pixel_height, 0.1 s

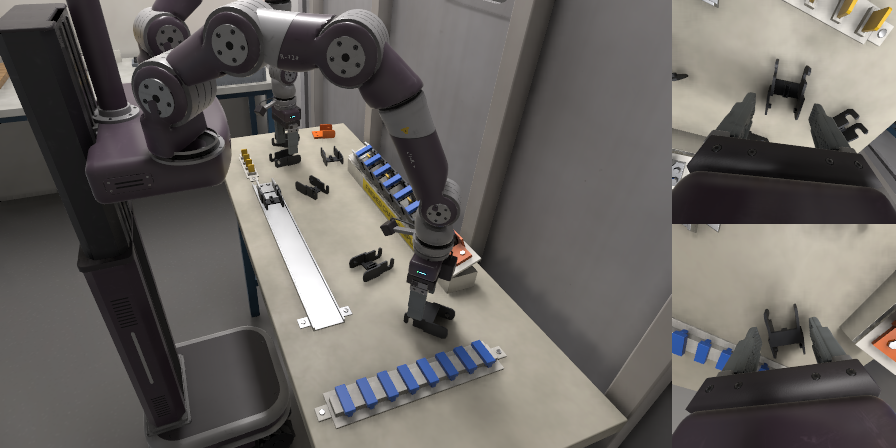R 176 605 586, 0 100 0, 45 0 89, 67. L -143 598 1235, 0 100 0, -53 0 85, 76. Base. Camera 658, 1 59 81, 100 -2 0

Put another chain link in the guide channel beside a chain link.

R420299050 L286144061500500500500 B500500500
